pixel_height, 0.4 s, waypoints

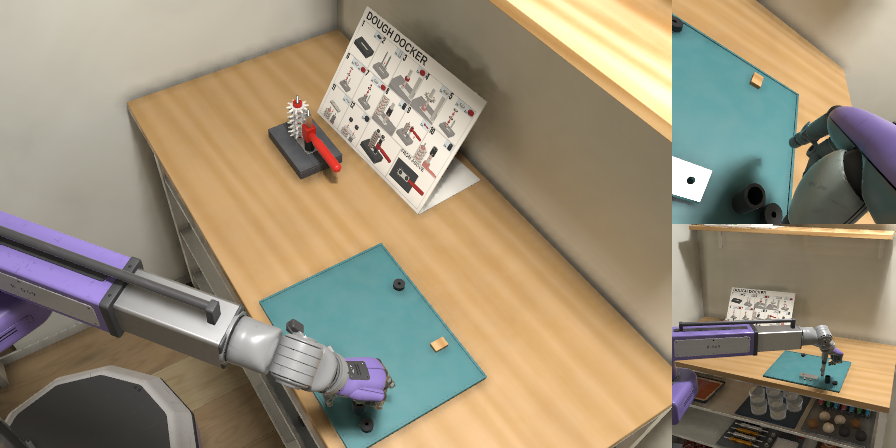R 46 1088 502, 0 100 0, 96 0 26, 64, tips 15 -9 122, 16 103 119, 6 37 88, -8 32 78, -18 33 70. Base. Camera 1172, 0 78 63, 100 0 0

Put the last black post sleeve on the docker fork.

R360393075500500500487t500510500i499491503m499499499r500499499l500500500
